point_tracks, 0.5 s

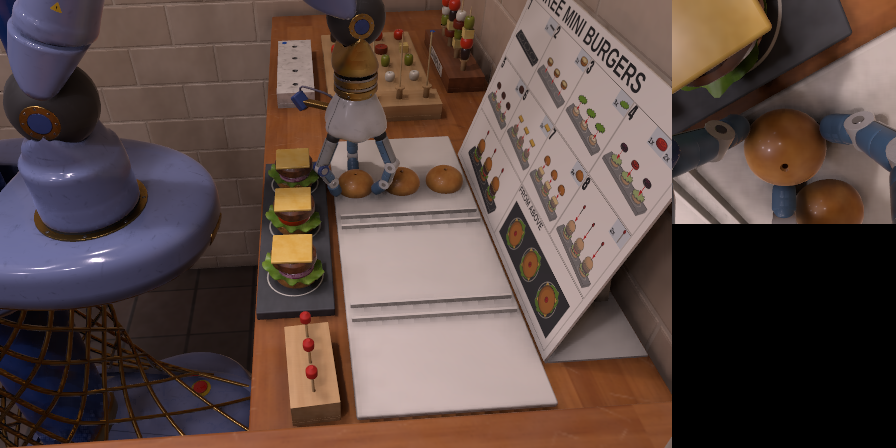R 30 -69 868, 2 76 65, 83 -37 41, 54, tips 0 -35 147, 31 18 146, -31 18 146. Base. Camera 1435, -2 -76 -65
0: (354.5, 109.0, 0.791)
1: (334.0, 186.8, 0.853)
2: (373.6, 170.6, 0.884)
3: (0.000, -0.035, 0.147)
4: (0.031, 0.018, 0.146)
5: (-0.031, 0.018, 0.146)
base: (0.000, 0.000, 0.000)

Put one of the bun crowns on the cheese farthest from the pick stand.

0: (354.6, 100.9, 0.783)
1: (338.5, 178.2, 0.849)
2: (369.5, 165.7, 0.872)
3: (0.000, -0.029, 0.145)
4: (0.024, 0.014, 0.145)
5: (-0.025, 0.015, 0.146)
